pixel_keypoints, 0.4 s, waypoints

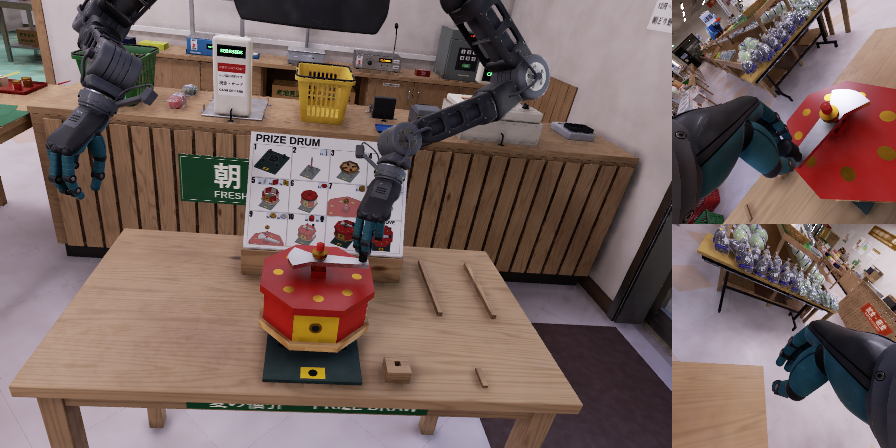R -449 -66 819, -10 88 47, -44 38 -81, 22, tips 15 29 124, 24 66 126, 7 65 125, -10 41 66. L 62 41 952, -9 88 47, 35 -41 84, 22, tips 14 -28 124, 24 -66 125, 6 -65 125, -10 -42 57. Base. Camera 1516, 10 -88 -47

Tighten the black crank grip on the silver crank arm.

R239346501261438501240449501t500500500i500500500m500500500r500499500 L536450502533525490522529514t501490498i499506498m500505498r500499499 B500500500
